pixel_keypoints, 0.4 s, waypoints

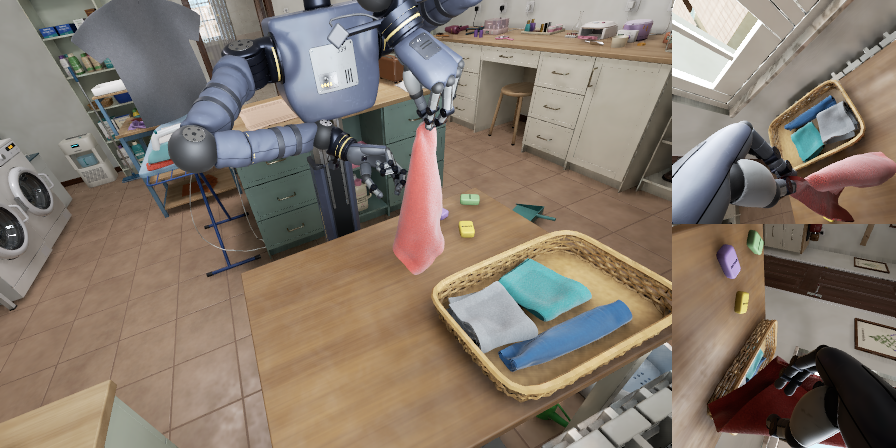R 123 -79 745, 28 87 -41, 96 -26 11, 29, tips 15 25 124, 24 69 125, 6 69 125, -10 40 66, -22 39 60. L 164 -179 548, 27 59 76, -58 -53 62, 0, tips 13 -39 125, 21 -49 125, 8 -51 126, -10 -43 56, -22 -42 51. Base. Camera 584, -15 -79 -59

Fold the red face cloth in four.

R535387513537449517554443510t500501500i500499500m500499500r500500500l500500500 L576247498586338501596347493t505470487i499514494m497514492r500500500l501501501
